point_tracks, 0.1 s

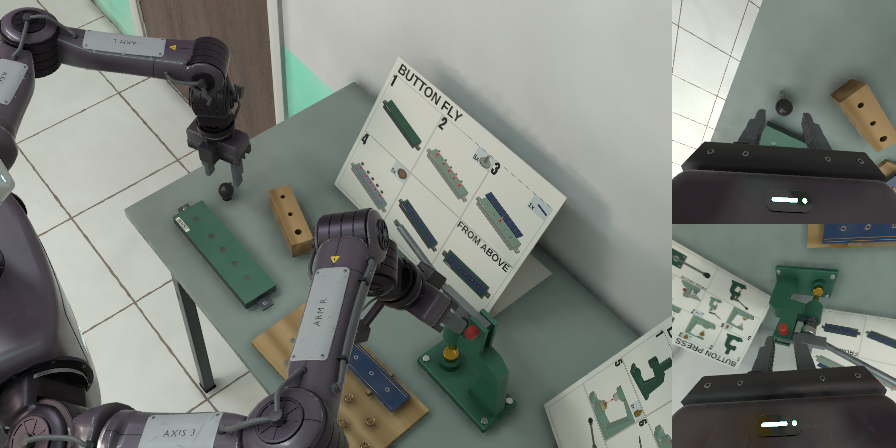R 167 140 1304, 58 42 70, -58 -39 71, 26. L -217 -96 1710, 0 60 80, 89 36 -27, 52. Base. Camera 1388, 0 -59 -80
0: (405.7, 288.3, 1.220)
1: (458.8, 325.5, 1.288)
2: (437.7, 310.8, 1.321)
10: (216.4, 130.9, 1.614)
11: (238.9, 179.9, 1.700)
12: (207.0, 166.9, 1.720)
base: (0.000, 0.000, 0.000)

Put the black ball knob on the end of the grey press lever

0: (405.7, 288.5, 1.220)
1: (458.8, 325.5, 1.288)
2: (437.8, 310.7, 1.321)
10: (216.3, 133.0, 1.618)
11: (238.8, 181.8, 1.704)
12: (206.9, 168.8, 1.723)
